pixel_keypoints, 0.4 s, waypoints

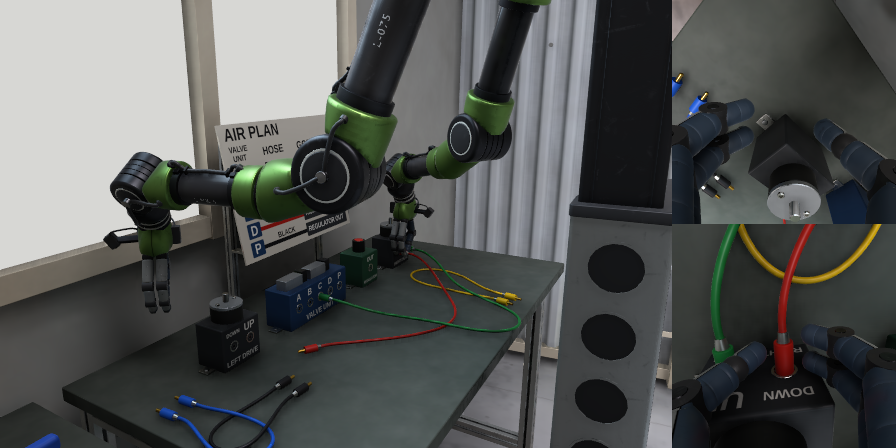R 192 72 1542, -2 99 16, -53 12 -84, 26, tips 0 -22 146, 12 21 147, -12 21 147. L -315 133 988, 1 97 26, -15 -25 96, 45, tips 0 32 146, 12 -30 147, -12 -30 147. Base. Camera 516, -2 -97 -25

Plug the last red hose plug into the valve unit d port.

R578458468579514489569525479t500490500i500510500m500510500 L320513500329597503324619497t500500500i500500500m500500500 B500500500
